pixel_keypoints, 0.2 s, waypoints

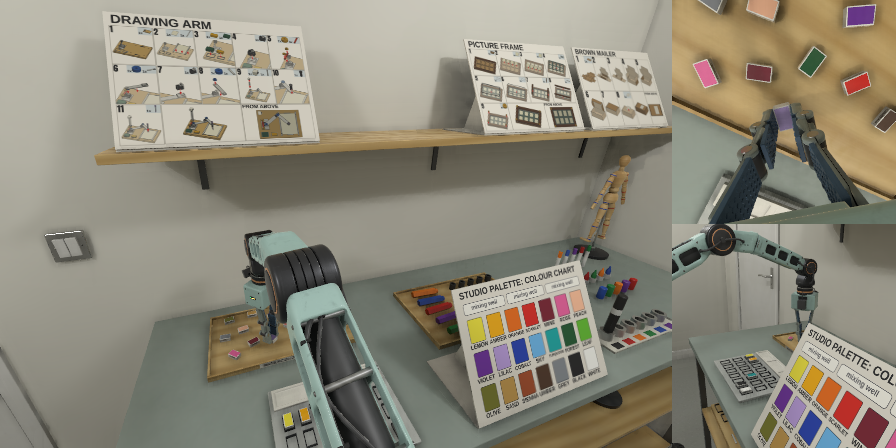R -186 308 839, 0 92 39, 45 -35 82, 18. Base. Camera 666, 0 -92 -39

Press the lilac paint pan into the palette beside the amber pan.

R433612449434671456441661446
